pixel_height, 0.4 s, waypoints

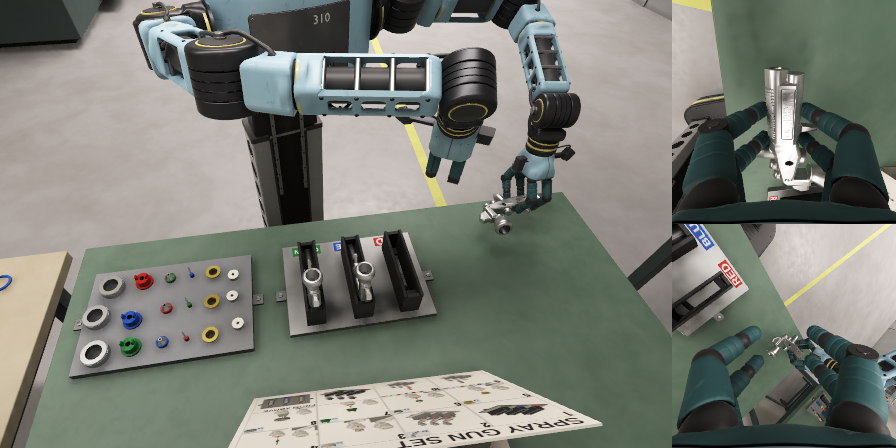R 200 441 527, 19 87 46, 32 -50 81, 47, tips 19 -31 131, 19 32 131, -19 32 131, -19 -32 131. L 433 652 621, 1 99 -17, 26 -16 -95, 28, tips 19 22 130, 19 -22 131, -19 -22 131, -19 22 131. Base. Camera 715, 1 77 64, 100 -1 0

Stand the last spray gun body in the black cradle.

R448155274500500500499t500500500i500500500m500500500r500500500 L501192113453520509485t500471487i500544472m500544471r500455471 B500500500
